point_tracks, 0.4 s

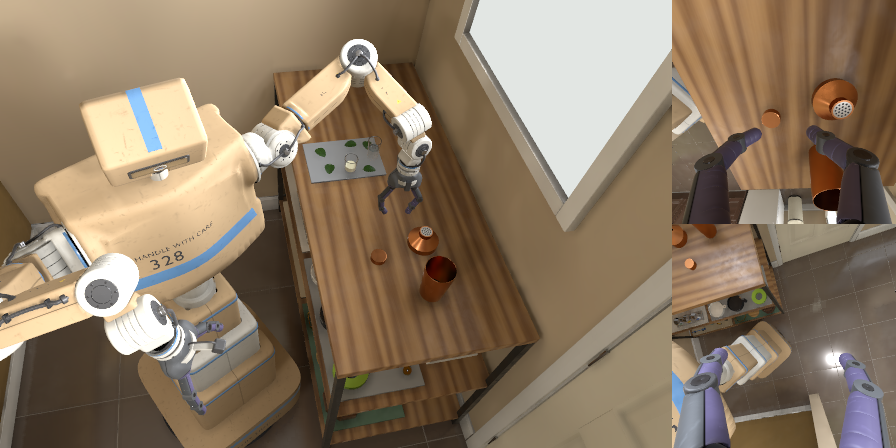R -229 257 922, 22 49 84, -9 87 -48, 126, tips 0 -74 146, 0 74 147. L 174 -41 1462, -11 70 70, 99 -1 16, 52, tips 0 34 146, 0 -34 146. Base. Camera 2182, 7 -59 -81
0: (175.9, 346.4, 0.821)
1: (216.2, 326.2, 0.957)
2: (199.2, 407.9, 0.887)
3: (0.000, -0.074, 0.146)
4: (0.000, 0.074, 0.147)
10: (404.4, 176.5, 1.377)
11: (408.0, 208.6, 1.468)
12: (383.7, 208.8, 1.456)
13: (0.000, 0.034, 0.146)
14: (0.000, -0.034, 0.146)
base: (0.000, 0.000, 0.000)

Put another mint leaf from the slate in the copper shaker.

0: (175.7, 346.4, 0.821)
1: (216.2, 326.3, 0.957)
2: (199.1, 408.0, 0.887)
10: (382.0, 156.5, 1.428)
11: (385.0, 184.0, 1.531)
12: (362.5, 186.9, 1.512)
